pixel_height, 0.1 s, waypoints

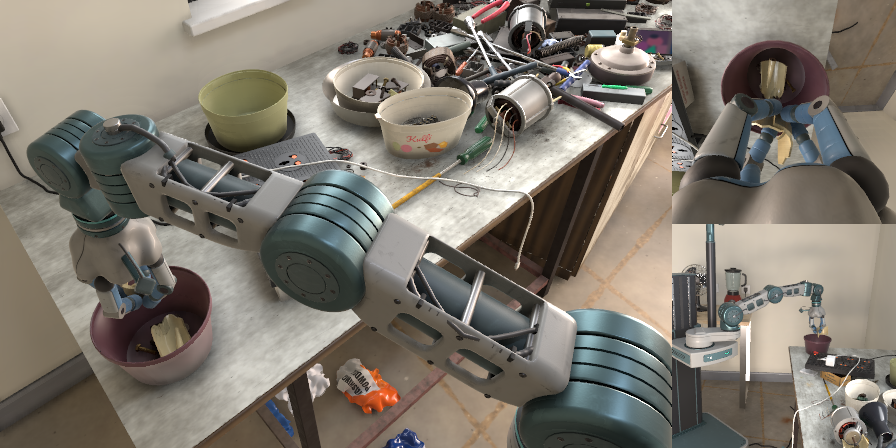R -316 571 448, -11 99 5, -99 -12 11, 22, tips 0 -17 158, 7 0 152, 0 24 158, -19 0 157. Camera 721, -4 70 71, 100 6 0

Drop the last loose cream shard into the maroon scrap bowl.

R142308119500500500485t500508496i499502499m500486494r511502495
